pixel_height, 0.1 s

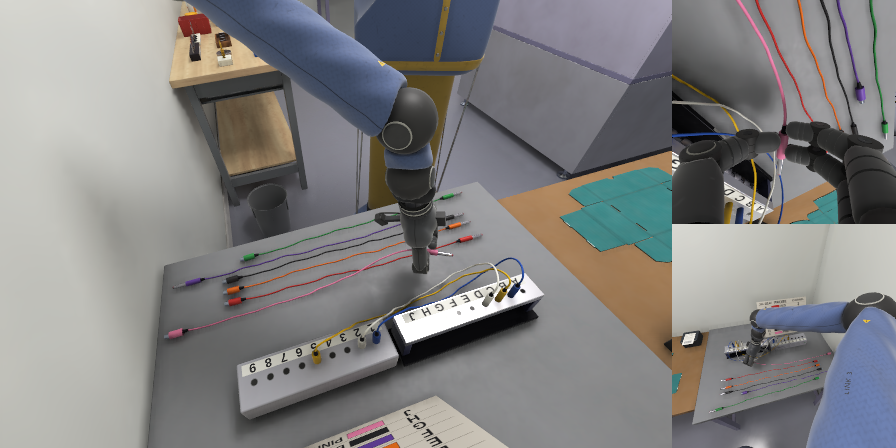R 177 564 427, 28 95 14, 24 -21 95, 5, tips 0 -16 158, 15 11 160, -15 12 161. Base. Camera 652, -4 73 68, 100 5 0

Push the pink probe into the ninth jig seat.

R425252100505529494495t500502499i500498499m500496498 B500500500
